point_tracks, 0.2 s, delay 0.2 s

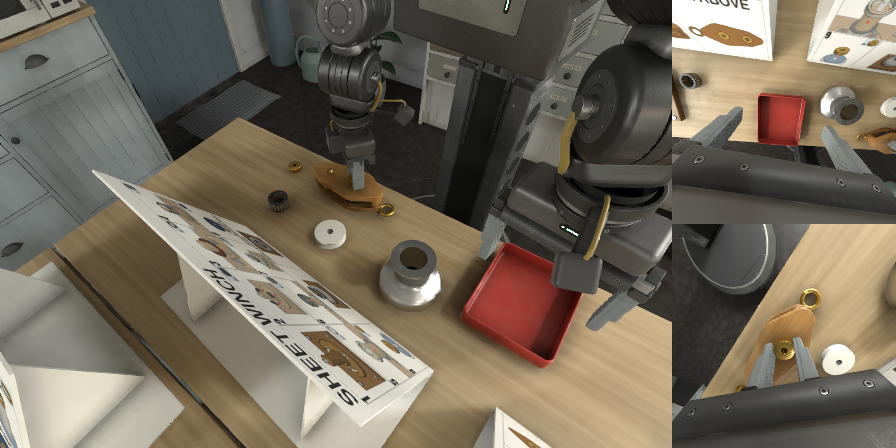R 38 -90 695, 8 63 78, 20 75 -63, 27. L 214 59 386, 8 63 78, -68 -53 50, 110. Base. Camera 546, -8 -63 -78
0: (351.8, 122.2, 0.602)
1: (352.0, 167.2, 0.710)
2: (357.7, 183.7, 0.680)
10: (591.9, 202.2, 0.293)
11: (484.1, 244.0, 0.418)
12: (603.7, 319.7, 0.354)
base: (0.000, 0.000, 0.000)

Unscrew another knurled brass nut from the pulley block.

0: (351.2, 123.0, 0.603)
1: (349.2, 174.7, 0.699)
2: (359.3, 177.7, 0.692)
10: (591.0, 202.5, 0.293)
11: (483.6, 244.2, 0.419)
12: (603.0, 319.9, 0.354)
